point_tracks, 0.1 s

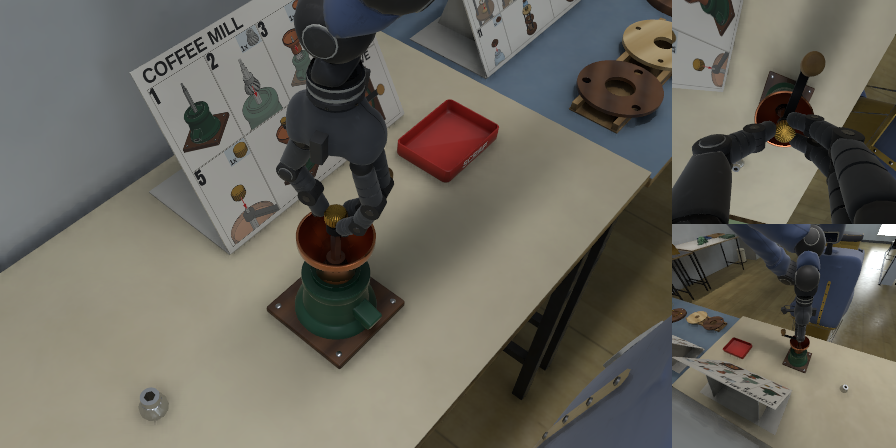R 0 -18 873, 0 64 77, 91 32 -27, 14, tips 0 -21 176, 15 13 177, -15 18 178. Camera 873, 0 -64 -77
0: (335.0, 134.1, 0.781)
1: (322.0, 203.2, 0.878)
2: (348.1, 212.2, 0.869)
3: (0.000, -0.021, 0.176)
4: (0.015, 0.013, 0.177)
5: (-0.015, 0.018, 0.178)

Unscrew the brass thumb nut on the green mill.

0: (333.9, 132.2, 0.778)
1: (325.7, 205.3, 0.871)
2: (342.5, 207.6, 0.868)
3: (0.000, 0.000, 0.166)
4: (0.015, -0.003, 0.170)
5: (-0.015, 0.002, 0.171)
